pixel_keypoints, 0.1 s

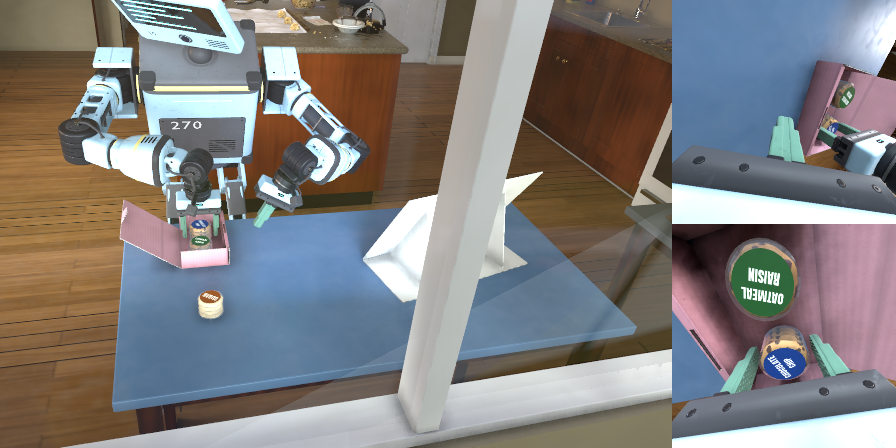R -367 20 1533, -10 79 61, -97 6 -24, 70. L -207 -6 1514, -56 76 34, -80 -37 -48, 0. Base. Camera 882, 8 -84 -53

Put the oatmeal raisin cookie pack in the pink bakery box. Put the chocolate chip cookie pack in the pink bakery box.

R362455499383507500346510498 L446443500418492499426498501 B500500500
